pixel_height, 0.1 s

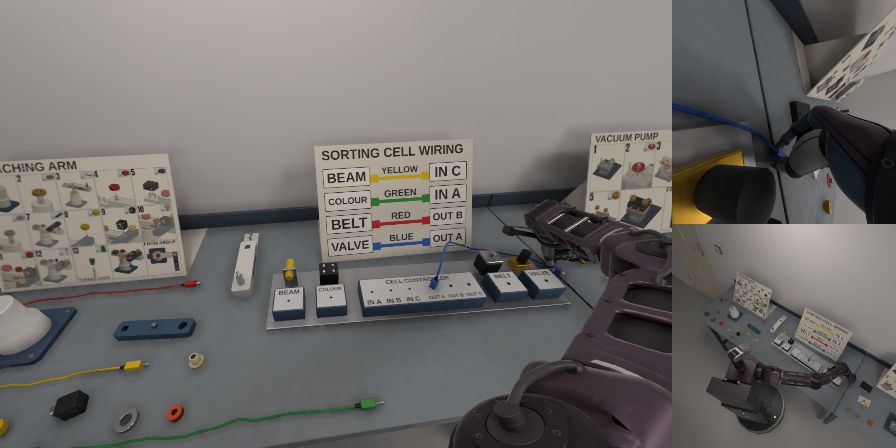R 558 491 447, 25 92 -30, 78 0 63, 2, tips 13 27 104, 15 47 105, 5 37 60, -8 34 54, -18 33 48. Base. Head -30 38. Camera 504, 0 62 79, 100 0 0

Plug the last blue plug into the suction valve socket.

R556261029500500500498t502517494i501484492m500500497r500500499l501501498 B500500500
